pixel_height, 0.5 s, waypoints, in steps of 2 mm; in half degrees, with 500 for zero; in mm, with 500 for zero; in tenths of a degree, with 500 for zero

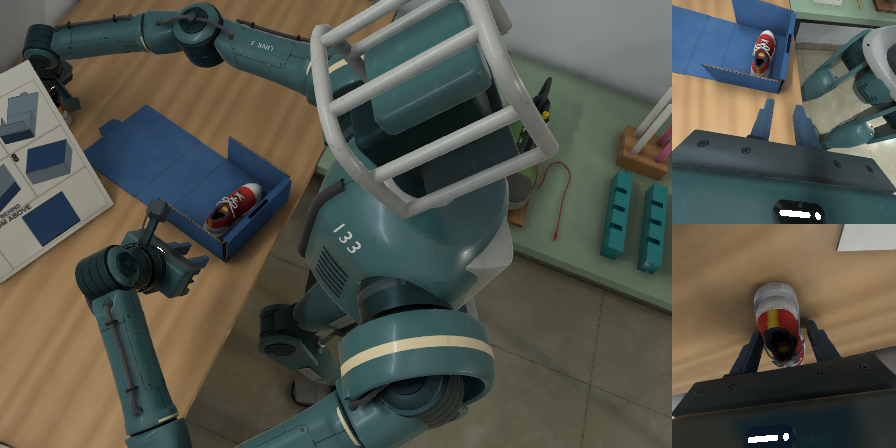R -471 1018 903, -28 95 15, -48 0 -88, 60. L -112 894 507, 41 71 57, 81 0 -58, 28. Base. Camera 1838, 11 83 55, 99 -13 0

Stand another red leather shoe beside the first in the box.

R042107410500500499488 L192255472 B500500500
